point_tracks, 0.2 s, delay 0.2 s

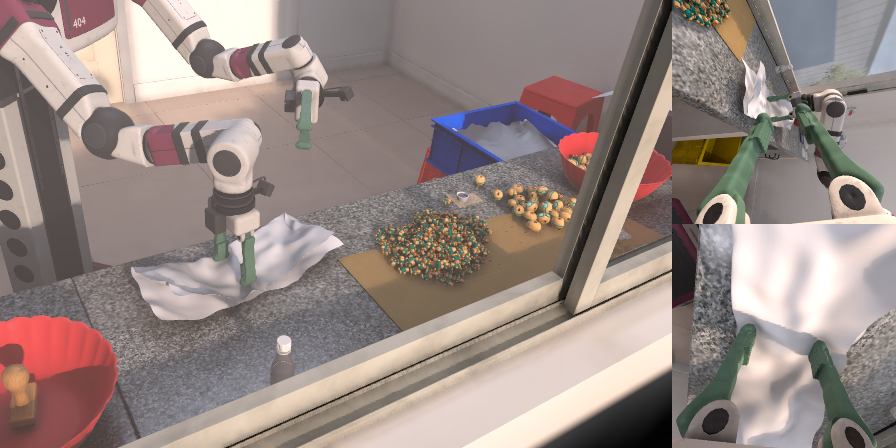R -174 68 1069, -8 83 55, 66 46 -59, 68. L -61 -175 1209, -2 72 -70, 7 -69 -72, 30. Camera 1433, 8 -83 -56
0: (232.5, 203.4, 1.003)
1: (219.2, 250.4, 1.095)
2: (248.2, 275.8, 1.043)
10: (306.3, 96.7, 1.292)
11: (303.9, 122.1, 1.191)
12: (302.9, 142.6, 1.227)

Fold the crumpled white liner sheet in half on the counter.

0: (220.6, 207.5, 0.996)
1: (212.3, 253.0, 1.093)
2: (232.8, 281.7, 1.033)
10: (306.5, 97.0, 1.292)
11: (304.1, 122.5, 1.191)
12: (303.1, 143.0, 1.226)
